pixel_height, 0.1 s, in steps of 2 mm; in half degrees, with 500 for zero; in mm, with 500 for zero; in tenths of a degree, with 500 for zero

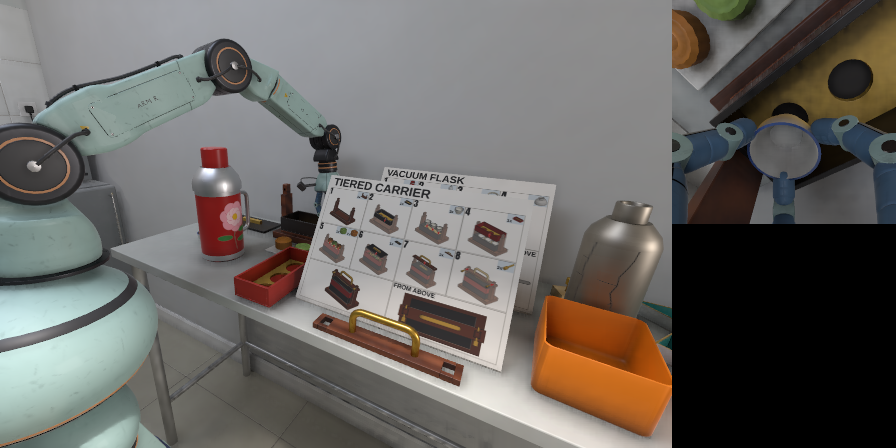R -5 297 936, 10 99 -7, 15 6 99, 46, tips 0 -31 146, 27 15 146, -27 15 146. Base. Camera 1238, 1 32 95, 100 -3 0

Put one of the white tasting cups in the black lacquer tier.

R331218470500500500485t500507498i490495497m510494497 B500500500
